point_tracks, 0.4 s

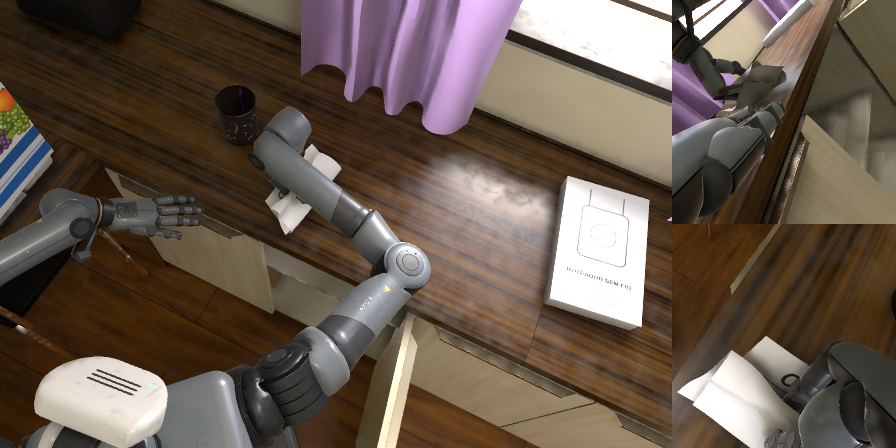R -87 -61 1220, 46 66 60, -70 -15 70, 0, tips 17 35 124, 24 50 125, 6 50 125, -13 49 122. L -401 14 1198, 11 28 95, -96 28 3, 28, tips 58 -103 74, 33 -142 96, 6 -153 101, -22 -144 97. Camera 1883, 5 -43 -90
0: (269.8, 158.8, 1.148)
1: (300.4, 197.2, 1.213)
2: (294.8, 196.2, 1.227)
3: (0.017, 0.035, 0.124)
4: (0.024, 0.050, 0.125)
5: (0.006, 0.050, 0.125)
6: (-0.013, 0.049, 0.122)
10: (133.2, 213.4, 1.084)
11: (148.4, 232.3, 1.199)
12: (168.5, 226.4, 1.198)
13: (0.058, -0.103, 0.074)
14: (0.033, -0.142, 0.096)
15: (0.006, -0.153, 0.101)
16: (-0.022, -0.144, 0.097)

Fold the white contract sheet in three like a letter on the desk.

0: (261.2, 162.7, 1.185)
1: (297.5, 199.2, 1.229)
2: (293.0, 199.5, 1.246)
3: (0.018, 0.052, 0.119)
4: (0.023, 0.040, 0.121)
5: (0.006, 0.045, 0.123)
6: (-0.013, 0.047, 0.121)
10: (133.0, 213.4, 1.084)
11: (148.3, 232.3, 1.199)
12: (168.3, 226.5, 1.198)
13: (0.058, -0.103, 0.073)
15: (0.006, -0.153, 0.102)
